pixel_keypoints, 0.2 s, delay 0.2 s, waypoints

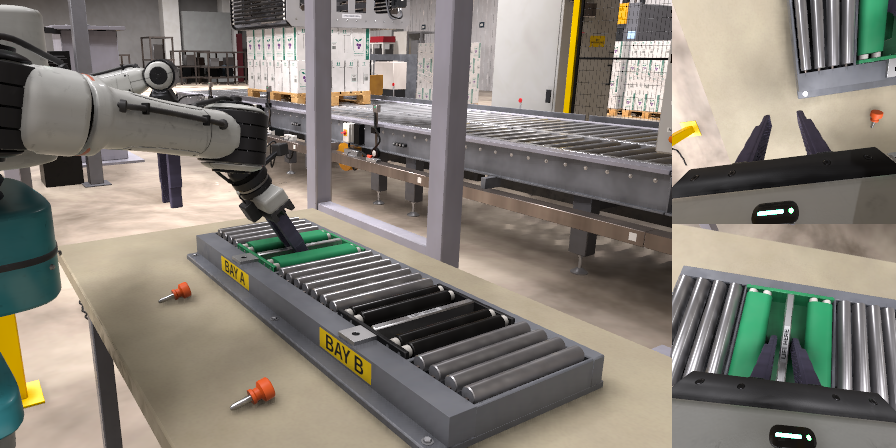R -70 58 1210, 45 74 50, 53 23 -82, 27. L -350 -53 1303, 1 96 27, 52 23 -82, 48. Base. Camera 413, 0 -96 -27

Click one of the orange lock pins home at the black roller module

R427441475452507479466517475 L333382485343473486333462486 B500500500
